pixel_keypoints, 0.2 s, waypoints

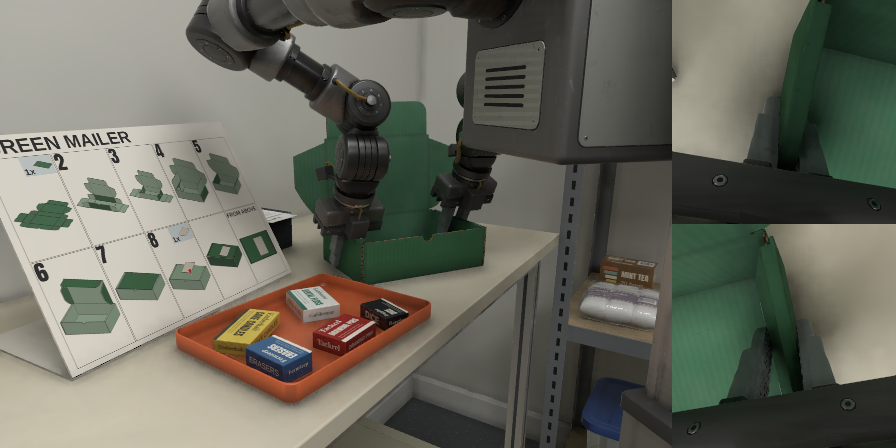R 224 11 1051, -17 80 58, 91 -9 39, 22. L 7 61 962, -16 80 57, 91 -10 40, 9. Base. Camera 308, -1 -97 -23

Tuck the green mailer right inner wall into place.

R630434502602512501622508504 L516470499508548500497550503 B500500500
